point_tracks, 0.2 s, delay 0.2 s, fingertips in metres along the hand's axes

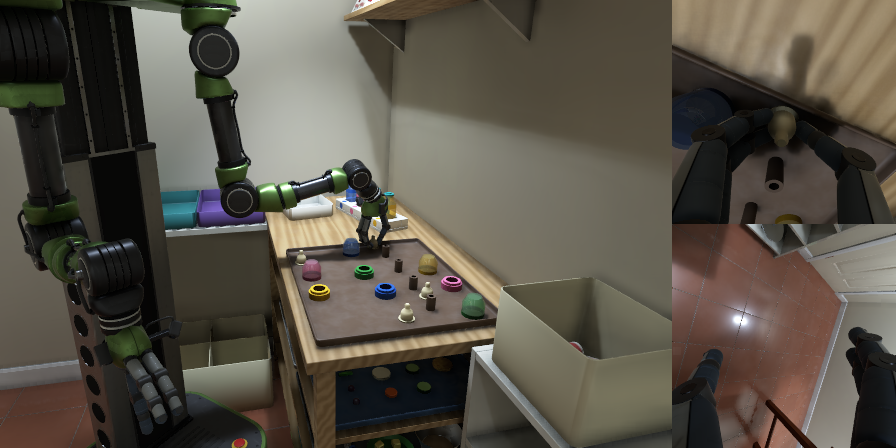R -269 289 683, 46 86 -24, 50 -47 -73, 126, tips 0 -75 146, 12 74 147, -12 74 147. L 120 55 1447, 0 95 32, 85 -17 50, 21, tips 0 19 145, 12 -19 146, -12 -18 147. Base. Camera 1350, 0 -95 -32
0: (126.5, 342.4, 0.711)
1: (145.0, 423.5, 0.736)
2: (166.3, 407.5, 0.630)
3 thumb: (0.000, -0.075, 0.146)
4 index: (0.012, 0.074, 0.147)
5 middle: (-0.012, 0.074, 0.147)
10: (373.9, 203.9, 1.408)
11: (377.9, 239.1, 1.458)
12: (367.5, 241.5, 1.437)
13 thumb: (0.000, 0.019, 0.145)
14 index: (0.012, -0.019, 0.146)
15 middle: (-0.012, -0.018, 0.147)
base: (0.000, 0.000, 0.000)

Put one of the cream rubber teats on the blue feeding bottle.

10: (372.6, 178.7, 1.410)
11: (374.7, 215.0, 1.456)
12: (368.3, 216.5, 1.442)
13 thumb: (0.000, 0.012, 0.143)
14 index: (0.012, -0.015, 0.145)
15 middle: (-0.012, -0.012, 0.145)
